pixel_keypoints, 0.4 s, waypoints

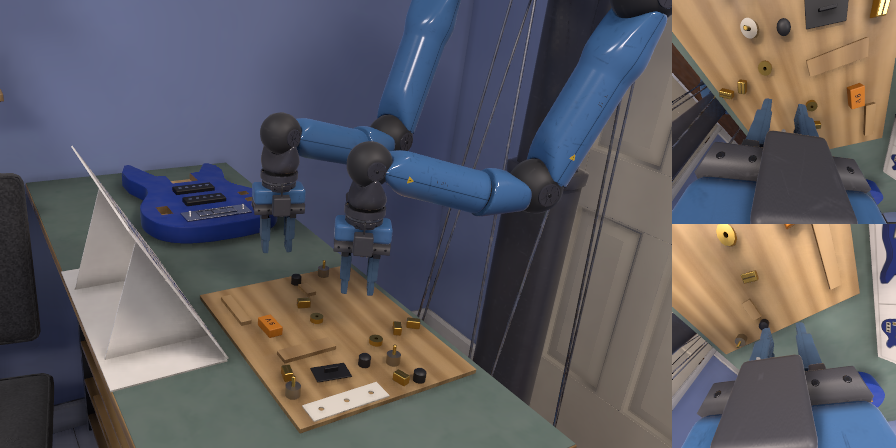R -116 40 1257, -7 91 40, -97 3 -24, 34. L 38 108 1133, -8 91 40, -100 -7 -2, 35. Base. Camera 652, 7 -92 -40

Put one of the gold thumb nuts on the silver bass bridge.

R451451484462535488435540481 L547539491525634482554627500 B500500500
